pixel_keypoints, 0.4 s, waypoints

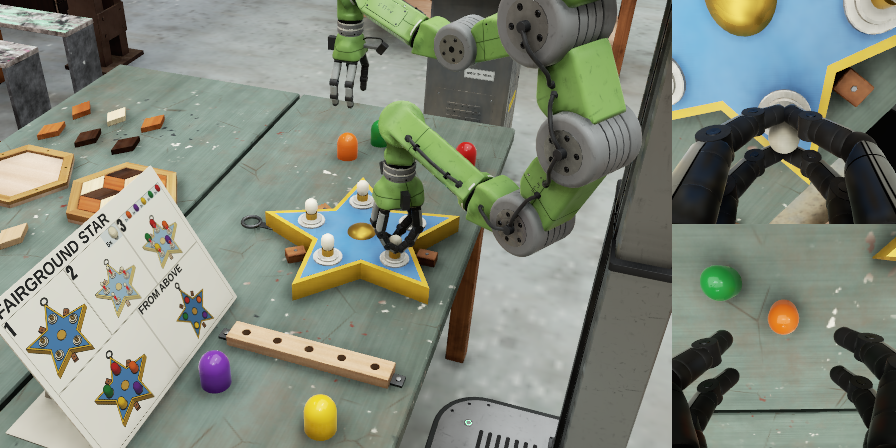R 33 -315 1802, 0 82 57, -34 53 -78, 82, tips 18 -49 147, 18 49 147, -18 49 147, -18 -49 147. L 115 34 1459, 0 83 56, 97 -13 20, 0, tips 19 5 146, 18 -5 146, -18 -6 146, -18 5 146. Base. Camera 941, 0 -82 -57

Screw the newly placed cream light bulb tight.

R513231500520290501506317498t500500500i500500500m500500500r500500500 L561446500573521503543527497t500522501i500474500m500477500r500524500
